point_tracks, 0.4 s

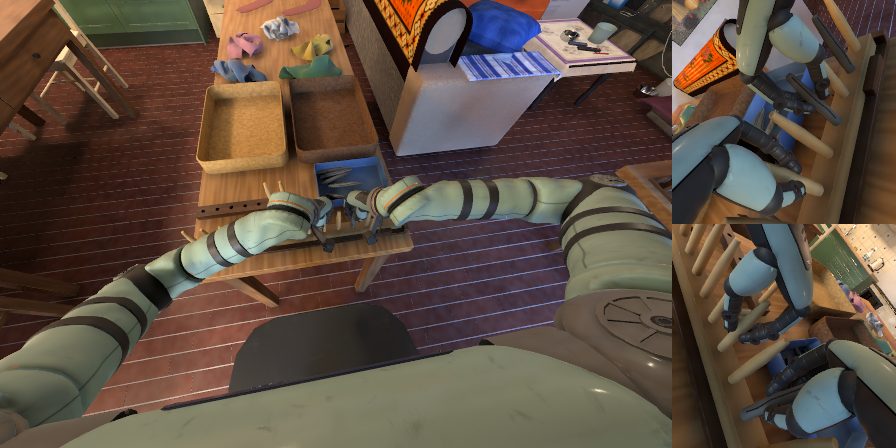R 48 -19 578, -2 46 89, -63 -70 34, 3, tips 11 31 104, 21 48 105, 5 46 105. L -33 -4 576, -2 46 89, -42 80 -43, 4, tips 13 -30 104, 19 -47 105, 5 -47 105. Base. Camera 594, 2 -46 -89
0: (359.0, 187.6, 0.471)
1: (356.5, 218.7, 0.574)
2: (350.6, 212.4, 0.582)
3: (0.011, 0.031, 0.104)
4: (0.021, 0.048, 0.105)
5: (0.005, 0.046, 0.105)
10: (320.8, 194.6, 0.469)
11: (320.2, 225.1, 0.571)
12: (324.4, 217.6, 0.581)
13: (0.013, -0.030, 0.104)
14: (0.019, -0.047, 0.105)
15: (0.005, -0.047, 0.105)
base: (0.000, 0.000, 0.000)

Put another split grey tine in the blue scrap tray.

0: (359.6, 182.6, 0.455)
1: (356.5, 214.9, 0.558)
2: (351.2, 209.5, 0.565)
3: (0.015, 0.049, 0.097)
4: (0.018, 0.039, 0.101)
5: (0.005, 0.036, 0.100)
10: (320.7, 195.2, 0.471)
11: (320.5, 224.9, 0.573)
12: (323.9, 218.7, 0.582)
13: (0.015, -0.048, 0.096)
14: (0.018, -0.039, 0.102)
15: (0.004, -0.039, 0.101)
